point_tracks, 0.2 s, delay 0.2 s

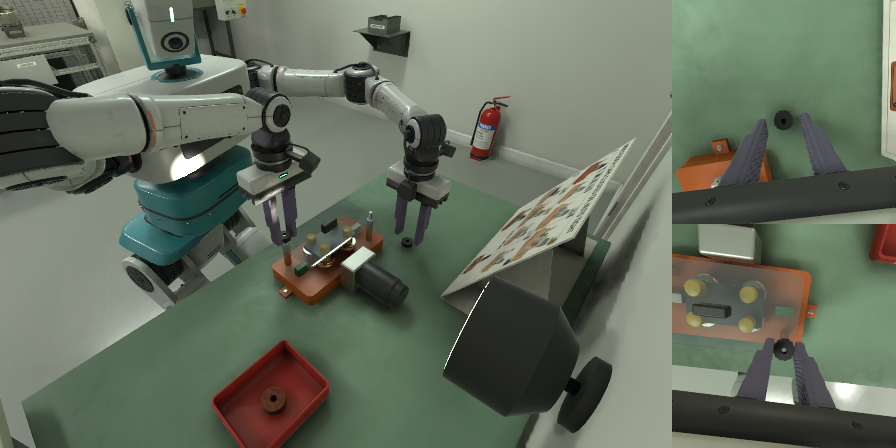R -107 21 696, 1 77 64, -71 46 -54, 27. L 175 23 810, 1 77 63, 70 44 -55, 44. Base. Camera 575, -1 -77 -64
0: (276.2, 184.1, 0.619)
1: (291.8, 227.9, 0.708)
2: (274.0, 238.6, 0.683)
10: (414.8, 191.0, 0.734)
11: (419.3, 239.0, 0.792)
12: (397.1, 226.6, 0.828)
base: (0.000, 0.000, 0.000)

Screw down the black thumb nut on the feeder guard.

0: (276.0, 184.1, 0.619)
1: (293.7, 232.1, 0.698)
2: (272.3, 234.3, 0.693)
10: (414.9, 191.0, 0.734)
11: (419.3, 239.0, 0.792)
12: (397.2, 226.7, 0.828)
